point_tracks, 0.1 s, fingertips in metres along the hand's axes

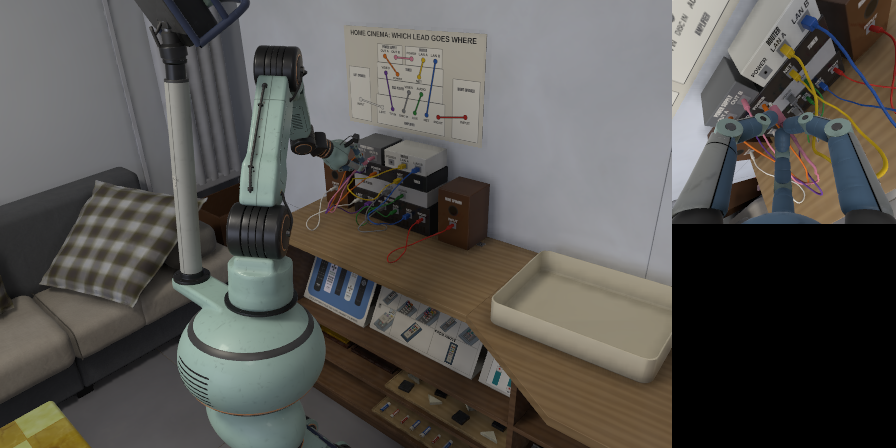R 74 -187 1803, 68 23 69, -20 97 -12, 6, tips 0 -17 148, 7 4 138, -8 2 139. Base. Camera 923, -7 -89 -45
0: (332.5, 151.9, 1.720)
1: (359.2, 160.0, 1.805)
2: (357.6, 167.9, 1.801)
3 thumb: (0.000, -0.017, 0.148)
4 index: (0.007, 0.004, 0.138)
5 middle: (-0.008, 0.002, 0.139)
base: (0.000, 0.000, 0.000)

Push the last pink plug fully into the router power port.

0: (342.2, 153.0, 1.743)
1: (368.1, 160.5, 1.828)
2: (367.3, 166.5, 1.826)
3 thumb: (0.000, -0.015, 0.147)
4 index: (-0.001, 0.001, 0.133)
5 middle: (0.001, 0.001, 0.133)
